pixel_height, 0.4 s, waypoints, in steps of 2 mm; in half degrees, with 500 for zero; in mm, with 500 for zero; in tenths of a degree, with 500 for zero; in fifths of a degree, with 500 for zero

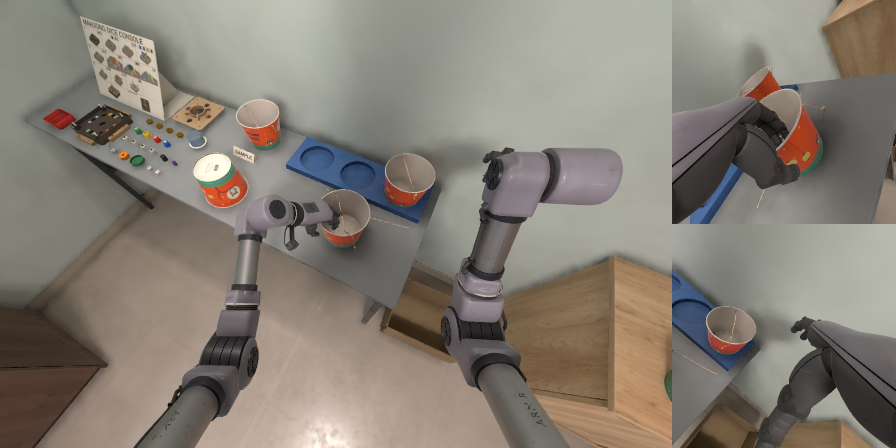R 330 459 316, 0 100 1, 32 -1 95, 96, tips 15 -38 107, 29 132 104, 5 134 105, -19 133 102, -45 123 84. L -34 681 343, 11 99 6, -88 13 -46, 38, tips 15 -20 124, 23 -73 125, 5 -73 125, -13 -73 122, -34 -74 109. Base. Head 0 62. Camera 1596, 0 88 47, 100 0 0

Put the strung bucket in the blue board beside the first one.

Rt500500500i500500500m500500500r500500500l499502497 L324228458500500500486t500493500i500509500m500509500r500509500l502509500
